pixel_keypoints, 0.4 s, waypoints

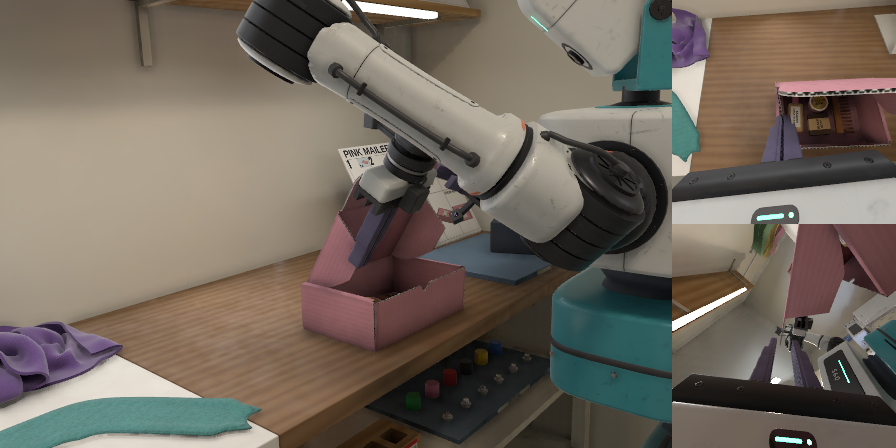R 197 -86 1103, -57 -7 -82, 61 62 -48, 28. L 37 51 944, -35 76 54, 63 -24 74, 2. Base. Camera 380, -4 -98 -20

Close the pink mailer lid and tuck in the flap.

R625436484590413481606433484 L553456499526545498519549502 B500500500
